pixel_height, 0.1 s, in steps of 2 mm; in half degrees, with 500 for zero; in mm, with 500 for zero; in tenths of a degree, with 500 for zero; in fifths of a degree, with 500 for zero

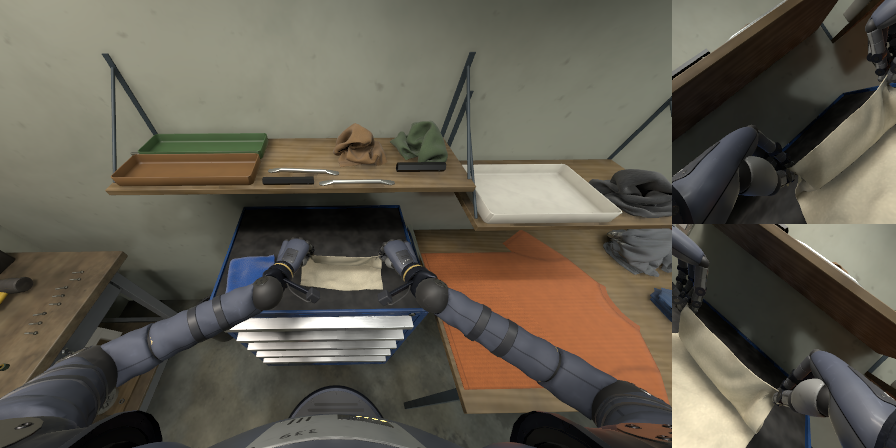R 144 587 385, -15 86 49, -25 -51 82, 0, tips 18 44 125, 16 55 126, 5 45 125, -12 47 122, -28 49 110. L -87 590 393, 15 85 50, -25 52 -82, 0, tips 16 -42 125, 23 -54 126, 4 -45 125, -12 -47 122, -28 -49 109. Base. Head 0 49. Camera 1650, 0 75 66, 100 0 0

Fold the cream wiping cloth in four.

R381262524501500500500t499524490i503482493m500495497r500500500l500500500 L307260522501500499500t502477490i497515494m501505497r500500500l500500500 B500500500 E500500
